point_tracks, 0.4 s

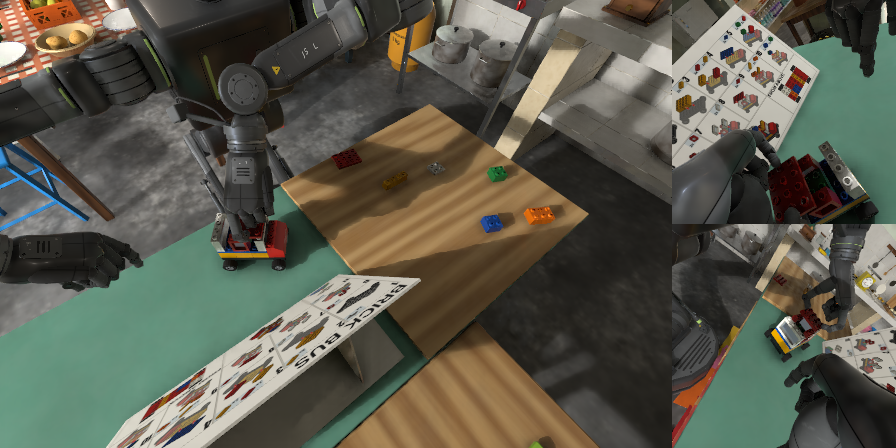R -377 81 521, 1 55 84, 90 -38 24, 51, tips 15 1 124, 15 92 125, 6 43 74, -10 40 66, -22 39 59. L -157 -5 576, -2 55 84, -1 -84 55, 32, tips 16 -15 109, 16 -80 110, 6 -45 63, -11 -43 56, -22 -41 51. Base. Camera 592, -1 -55 -84
0: (51.6, 234.9, 0.421)
1: (83.5, 281.3, 0.513)
2: (129.5, 263.5, 0.530)
3: (0.015, 0.001, 0.124)
4: (0.015, 0.092, 0.125)
5: (0.006, 0.043, 0.074)
6: (-0.010, 0.040, 0.066)
7: (-0.022, 0.039, 0.059)
10: (232.4, 176.2, 0.476)
11: (250.8, 208.7, 0.590)
12: (246.9, 232.4, 0.562)
13: (0.016, -0.015, 0.109)
14: (0.016, -0.080, 0.110)
15: (0.006, -0.045, 0.063)
16: (-0.011, -0.043, 0.056)
17: (-0.022, -0.041, 0.051)
base: (0.000, 0.000, 0.000)

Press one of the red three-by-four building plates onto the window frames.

0: (52.0, 234.9, 0.421)
1: (83.7, 281.3, 0.513)
2: (129.8, 263.5, 0.530)
4: (0.015, 0.093, 0.125)
5: (0.006, 0.044, 0.074)
7: (-0.021, 0.040, 0.058)
10: (237.1, 179.1, 0.481)
11: (251.4, 214.1, 0.591)
12: (248.6, 230.6, 0.571)
13: (0.017, -0.021, 0.108)
14: (0.016, -0.074, 0.109)
16: (-0.010, -0.043, 0.056)
